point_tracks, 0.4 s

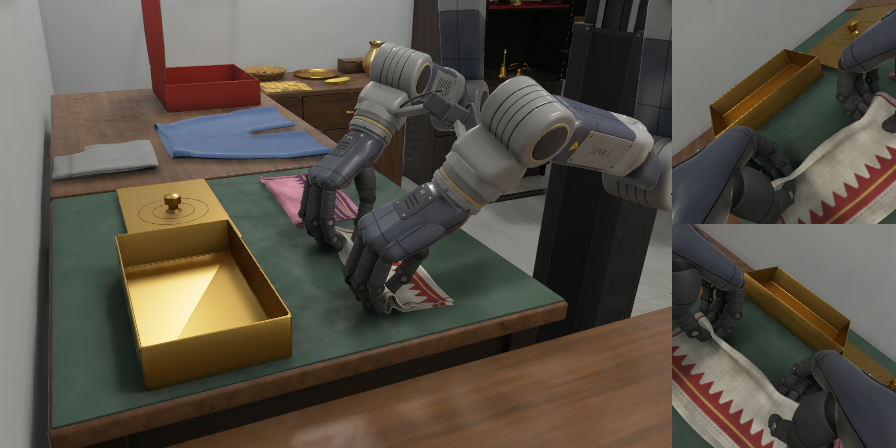R 14 18 800, 5 96 28, -82 20 -53, 19, tips 15 31 123, 21 67 126, 4 64 124, -12 68 121, -27 69 110. L 56 72 681, -7 84 54, 98 -4 18, 5, tips 16 -41 120, 21 -59 124, 4 -63 124, -13 -63 122, -28 -63 110. Base. Camera 359, 1 -91 -41
0: (341.0, 147.0, 0.767)
1: (357.5, 233.5, 0.811)
2: (333.5, 239.8, 0.790)
3: (0.015, 0.031, 0.123)
4: (0.021, 0.067, 0.126)
5: (0.004, 0.064, 0.124)
6: (-0.012, 0.068, 0.121)
7: (-0.027, 0.069, 0.110)
10: (397.0, 194.8, 0.616)
11: (394.8, 285.5, 0.683)
12: (373.4, 286.9, 0.679)
13: (0.016, -0.041, 0.120)
14: (0.021, -0.059, 0.124)
15: (0.004, -0.063, 0.124)
16: (-0.013, -0.063, 0.122)
17: (-0.028, -0.063, 0.110)
base: (0.000, 0.000, 0.000)

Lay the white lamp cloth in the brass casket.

0: (340.9, 148.8, 0.768)
1: (360.9, 234.1, 0.814)
2: (330.3, 242.3, 0.788)
3: (0.015, 0.024, 0.125)
5: (0.003, 0.069, 0.126)
6: (-0.012, 0.068, 0.122)
10: (397.4, 196.9, 0.616)
11: (404.0, 286.4, 0.686)
12: (365.8, 289.1, 0.678)
13: (0.015, -0.026, 0.125)
14: (0.021, -0.067, 0.126)
15: (0.004, -0.067, 0.125)
16: (-0.012, -0.066, 0.121)
17: (-0.027, -0.068, 0.110)
